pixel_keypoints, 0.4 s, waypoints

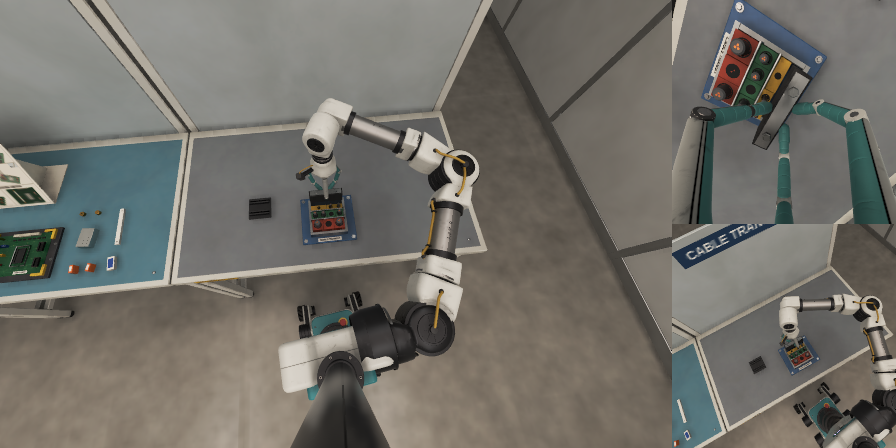R -38 -121 914, 1 36 93, -11 -93 36, 27, tips 0 -24 199, 16 9 199, -15 9 199. Base. Camera 944, 0 -36 -93

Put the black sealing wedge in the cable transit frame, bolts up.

R487426530489457531488446524t500508498i500495499m501495499 B500500500
